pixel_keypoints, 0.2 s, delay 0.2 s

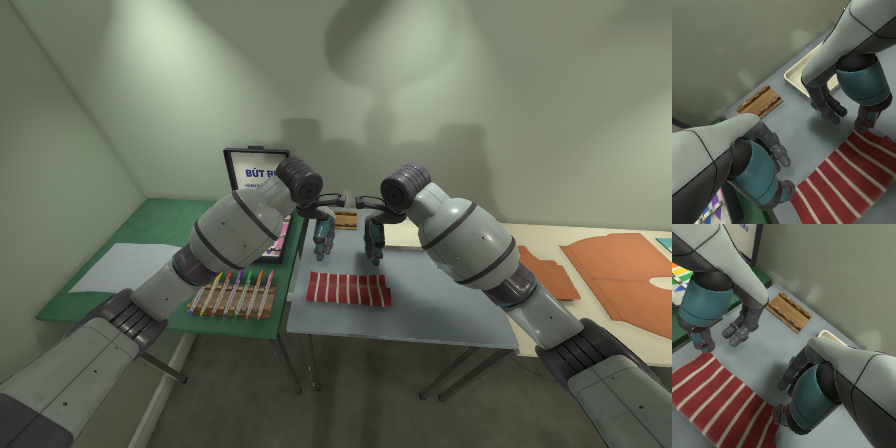R 109 90 717, -3 95 32, -11 -33 94, 22, tips 22 36 153, 30 79 155, 6 79 155. L -39 79 726, -3 94 33, -26 31 -92, 23, tips 21 -36 153, 30 -79 155, 6 -79 154. Base. Camera 643, 0 -70 -71

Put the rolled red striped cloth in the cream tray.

R540487494539552491535540503t500495500i500505500m500505500 L485479494482544490487533501t500506500i500494500m500494500 B500500500
